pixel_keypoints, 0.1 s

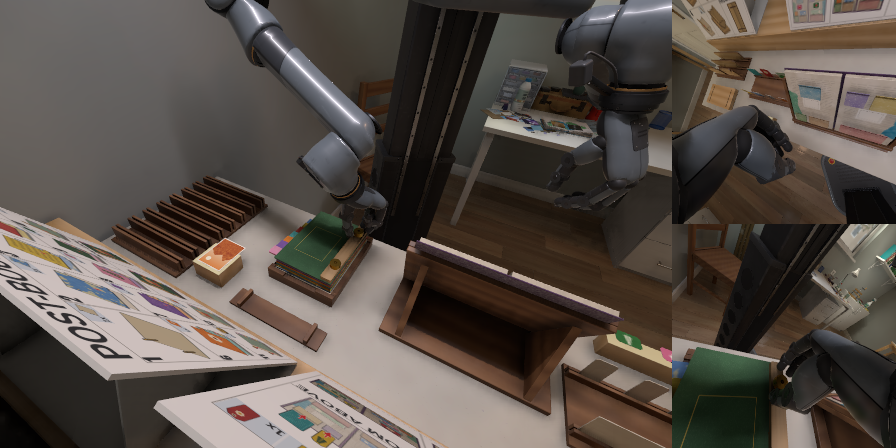R 50 9 671, -7 77 63, 81 -32 48, 29, tips 17 24 124, 26 69 125, 6 70 125, -13 41 63. L 366 -52 487, -19 41 89, -39 -87 32, 10, tips 17 -33 124, 25 -60 124, 6 -61 125, -14 -61 121. Base. Camera 513, 8 -77 -64

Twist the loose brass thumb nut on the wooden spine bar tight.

R529436497517512494525496503t500500500i500500500m500499500r500499503 L804380501716438502730465499t500500500i500500500m500501499r500500500 B500500500
